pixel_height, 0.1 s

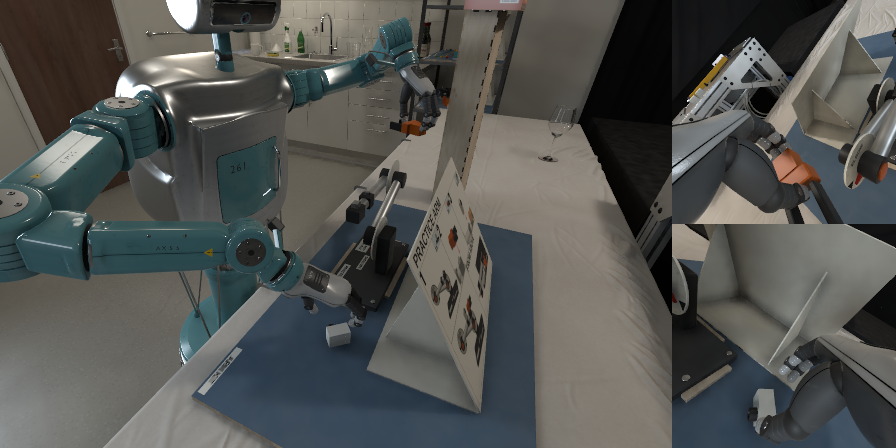R 1 466 440, 11 96 26, 97 -4 -25, 60, tips 15 9 124, 21 84 126, 4 84 125. L 209 244 890, -1 100 0, -67 0 74, 45, tips 16 -18 124, 22 -77 125, 5 -78 125. Base. Camera 558, 1 53 85, 100 -1 0

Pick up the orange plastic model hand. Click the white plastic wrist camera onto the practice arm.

R330311093506513499501t500500500i500500500m500500500 L414122313500500500485t504458484i498528492m499515496 B500500500
